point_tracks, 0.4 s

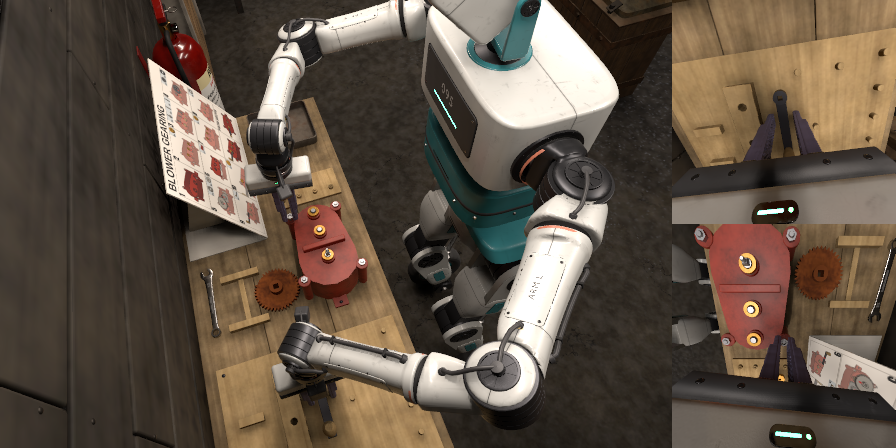R -105 -23 1090, 7 52 85, -99 17 -2, 12. L -30 336 954, 9 57 82, 95 -29 10, 34. Base. Camera 1824, -7 -53 -85
0: (279.5, 181.3, 0.988)
1: (295.4, 211.8, 1.090)
2: (281.4, 214.2, 1.089)
10: (312.4, 374.1, 0.856)
11: (332.9, 388.9, 0.956)
12: (306.9, 397.7, 0.951)
base: (0.000, 0.000, 0.000)

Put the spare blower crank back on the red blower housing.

0: (280.0, 182.0, 0.988)
1: (298.2, 212.0, 1.091)
2: (279.7, 215.2, 1.090)
10: (312.3, 374.2, 0.856)
11: (324.7, 391.7, 0.955)
12: (315.0, 395.0, 0.953)
